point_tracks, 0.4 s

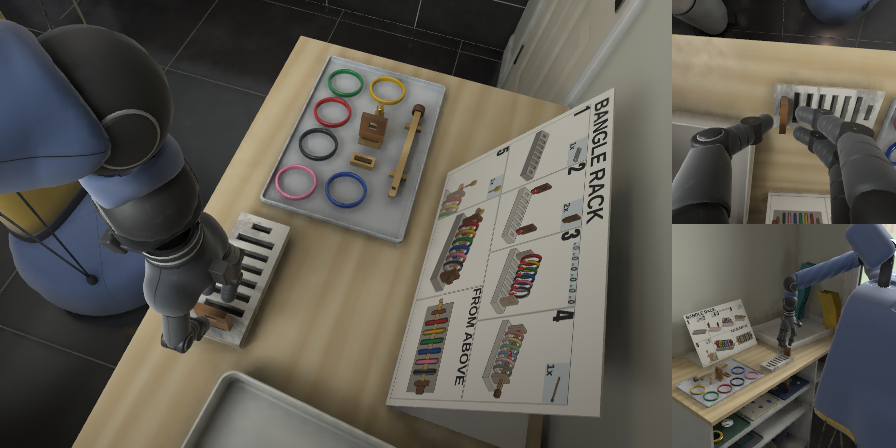R -164 104 600, -5 49 87, 31 -82 48, 27, tips 0 -25 176, 15 24 178, -15 24 178. Base. Camera 678, 6 -50 -86
0: (186.7, 265.9, 0.496)
1: (199.4, 321.1, 0.589)
2: (215.3, 288.1, 0.611)
3: (0.000, -0.025, 0.176)
4: (0.015, 0.024, 0.178)
5: (-0.015, 0.024, 0.178)
base: (0.000, 0.000, 0.000)

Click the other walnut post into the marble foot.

0: (185.2, 264.8, 0.494)
1: (198.1, 320.5, 0.587)
2: (214.3, 287.1, 0.610)
3: (0.000, -0.026, 0.176)
